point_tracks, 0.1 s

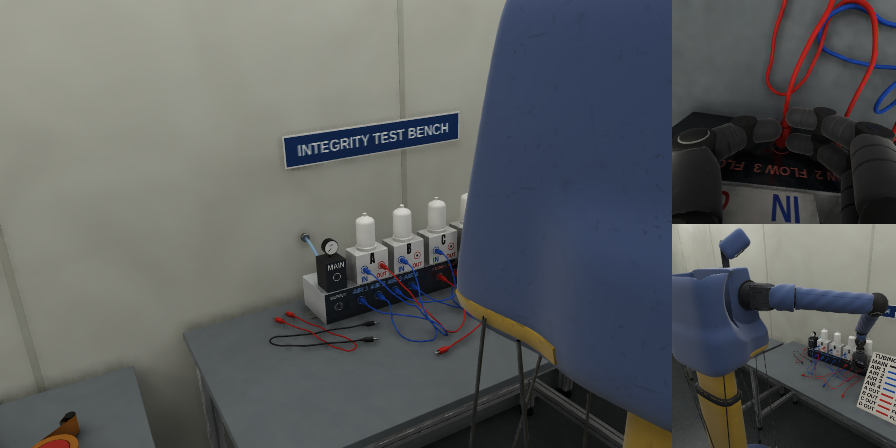R 454 156 1780, 0 91 41, -84 22 -50, 4, tips 0 -14 159, 15 11 159, -15 13 161. Base. Camera 799, -6 -94 -32
0: (478.0, 237.6, 1.730)
1: (476.5, 269.7, 1.786)
2: (471.3, 271.6, 1.774)
3: (0.000, -0.014, 0.159)
4: (0.015, 0.011, 0.159)
5: (-0.015, 0.013, 0.161)
base: (0.000, 0.000, 0.000)

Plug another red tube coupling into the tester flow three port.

0: (475.8, 236.5, 1.738)
1: (473.9, 268.6, 1.793)
2: (469.6, 270.2, 1.783)
3: (0.000, 0.004, 0.146)
4: (0.015, -0.003, 0.151)
5: (-0.015, -0.005, 0.151)
